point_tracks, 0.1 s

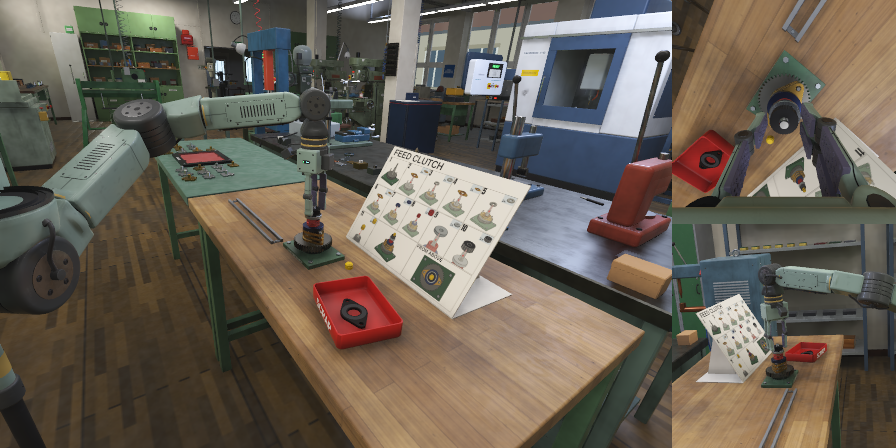R -58 -48 883, -4 92 39, 36 -35 86, 42. Base. Camera 1304, 4 -92 -39
0: (312.8, 157.8, 0.836)
1: (307.2, 208.0, 0.856)
2: (317.2, 200.6, 0.910)
base: (0.000, 0.000, 0.000)

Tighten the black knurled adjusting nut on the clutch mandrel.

0: (312.9, 157.9, 0.836)
1: (307.4, 207.0, 0.864)
2: (317.2, 201.6, 0.903)
